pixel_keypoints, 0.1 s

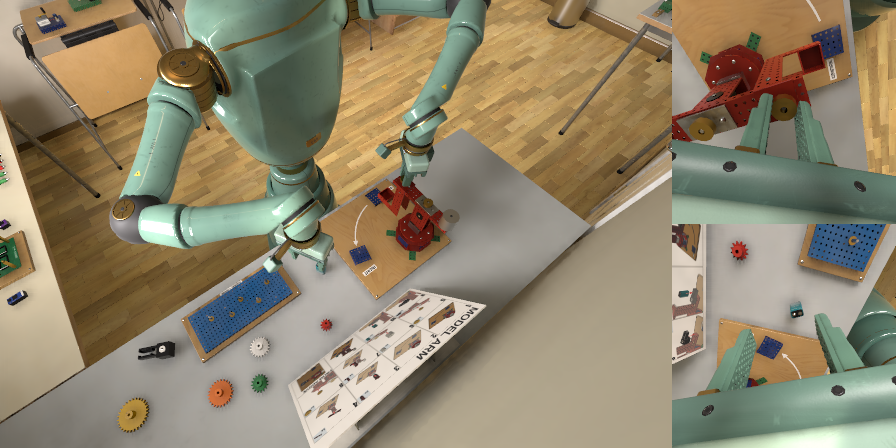R -62 81 736, 2 49 87, -90 -37 23, 59. L 186 -125 862, 0 47 88, -8 -88 47, 23. Base. Camera 913, -1 -49 -87

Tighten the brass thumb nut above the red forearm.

R467515500 L578383500568424494569434507 B500500500
